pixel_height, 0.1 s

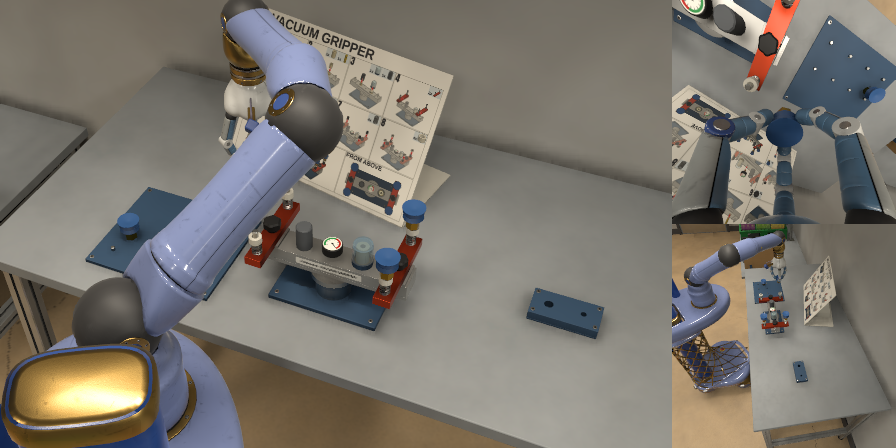R -131 928 1177, 0 100 0, -91 0 41, 30, tips 0 -22 146, 20 12 146, -20 12 146. Base. Camera 1145, 1 68 73, 100 -1 0

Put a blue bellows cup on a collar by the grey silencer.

R274155216500500500485t500513495i485492493m515490492
